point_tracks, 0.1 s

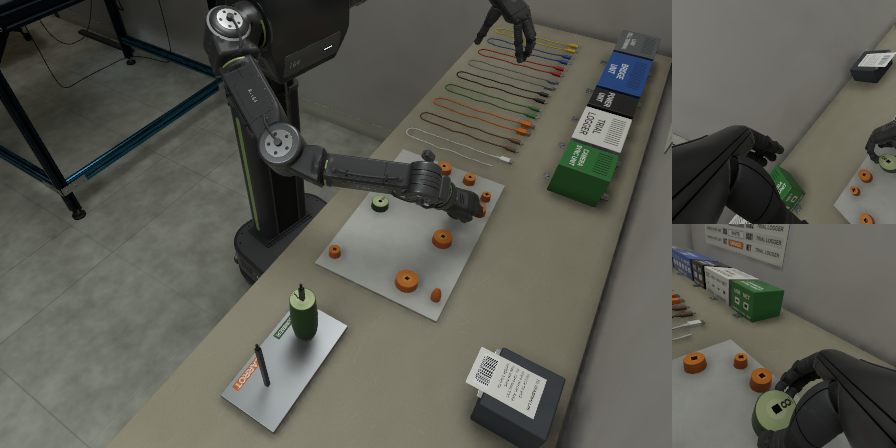R 282 -37 1063, 9 25 96, 98 13 -12, 39, tips 13 12 104, 20 63 105, 5 64 105, -8 34 49, -18 34 44. L 329 -354 929, 0 67 75, -71 -52 47, 81, tips 13 10 103, 18 -89 104, 3 -90 105, -11 -90 102, -24 -88 86. Base. Camera 828, 0 -67 -75
0: (467.6, 190.5, 0.947)
1: (444.6, 205.5, 1.066)
2: (470.6, 208.6, 1.059)
3: (0.013, 0.012, 0.104)
4: (0.020, 0.063, 0.105)
5: (0.005, 0.064, 0.105)
6: (-0.008, 0.034, 0.049)
7: (-0.018, 0.034, 0.044)
10: (516.0, -15.3, 0.840)
11: (477.1, 38.9, 0.953)
12: (521.0, 56.2, 0.906)
13: (0.013, 0.010, 0.103)
14: (0.018, -0.089, 0.104)
15: (0.003, -0.090, 0.105)
16: (-0.011, -0.090, 0.102)
17: (-0.024, -0.088, 0.086)
base: (0.000, 0.000, 0.000)

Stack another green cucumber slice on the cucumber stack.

0: (457.5, 179.6, 0.894)
1: (441.3, 196.6, 1.013)
2: (461.6, 200.9, 1.004)
3: (0.013, 0.026, 0.102)
4: (0.019, 0.056, 0.104)
5: (0.005, 0.057, 0.104)
6: (-0.008, 0.034, 0.048)
10: (515.8, -15.3, 0.840)
11: (477.0, 38.9, 0.953)
12: (520.9, 56.2, 0.906)
